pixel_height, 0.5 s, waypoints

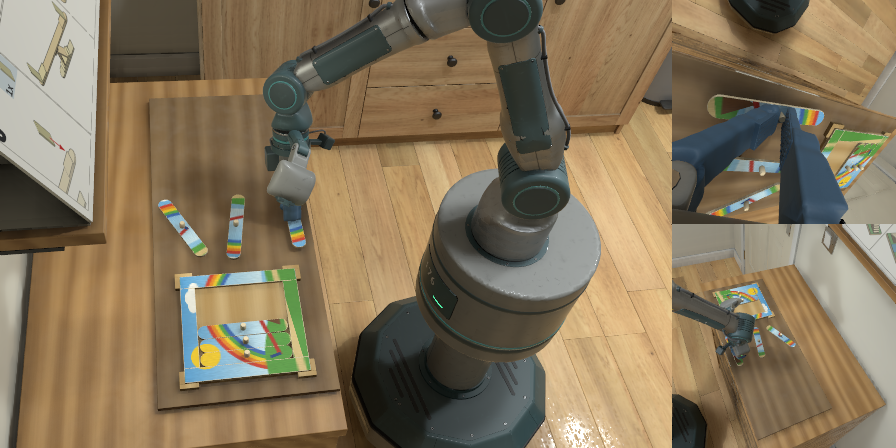R 31 1105 890, 8 94 -33, 20 -34 -92, 7. Camera 1143, 8 78 62, 99 -10 0

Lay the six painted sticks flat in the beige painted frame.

R290207059499504500498
